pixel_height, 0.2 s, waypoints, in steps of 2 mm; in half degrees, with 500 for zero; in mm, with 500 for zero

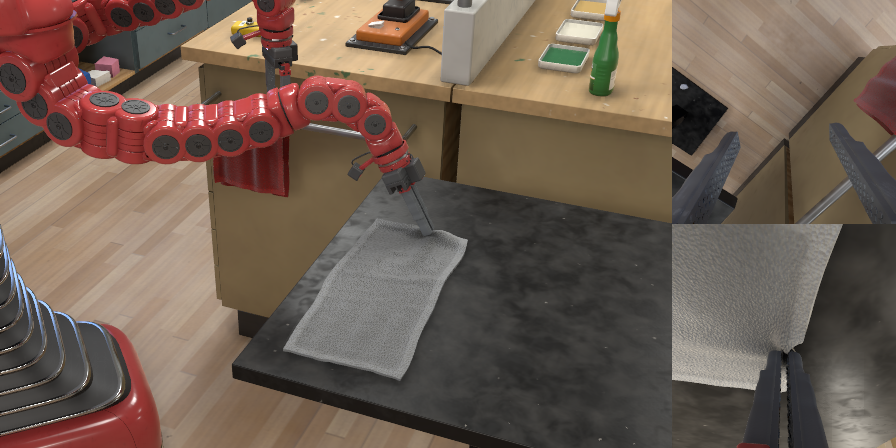R 171 927 1551, 44 88 -17, 36 0 93, 5. L -123 811 1864, 0 100 0, -38 0 93, 80. Camera 1702, 0 51 86, 100 0 0

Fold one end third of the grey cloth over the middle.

R426225389500500500502 L277104446500500500500
